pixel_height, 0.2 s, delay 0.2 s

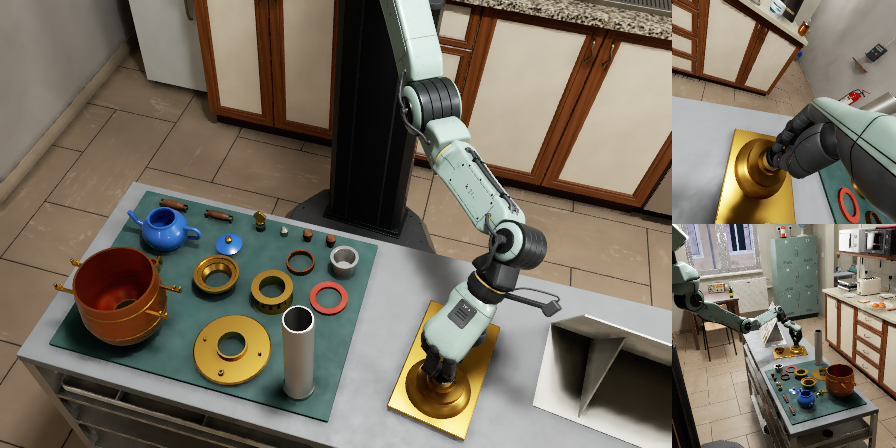R 240 990 498, 0 100 0, -76 0 -66, 1, tips 20 45 148, 31 63 150, 8 66 150, -13 51 68. Base. Camera 1093, 3 77 64, 100 -4 0

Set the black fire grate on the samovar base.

R446367097500500500499t501509498i499495498m500496498r500499501 B500500500
